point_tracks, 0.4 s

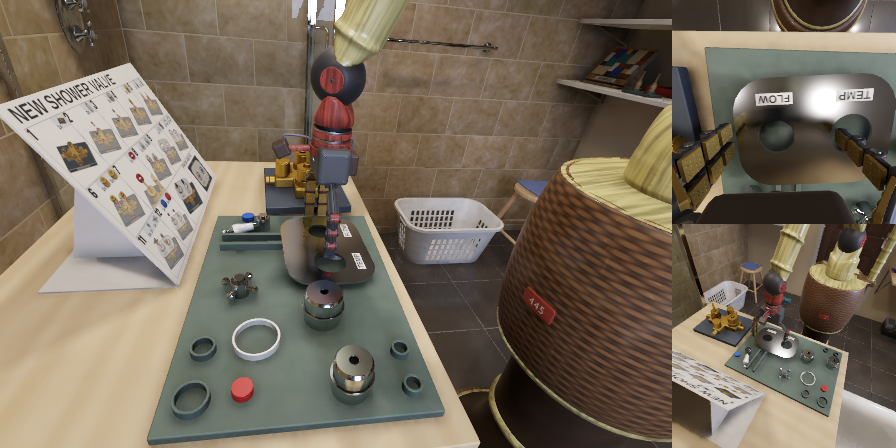R -29 20 640, -11 85 51, 21 52 -83, 131. Camera 372, 8 -86 -51
0: (326.3, 174.9, 0.579)
1: (313.6, 213.6, 0.703)
2: (327.6, 257.9, 0.578)

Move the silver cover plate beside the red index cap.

0: (326.5, 175.1, 0.578)
1: (314.4, 215.7, 0.695)
2: (326.6, 254.7, 0.586)
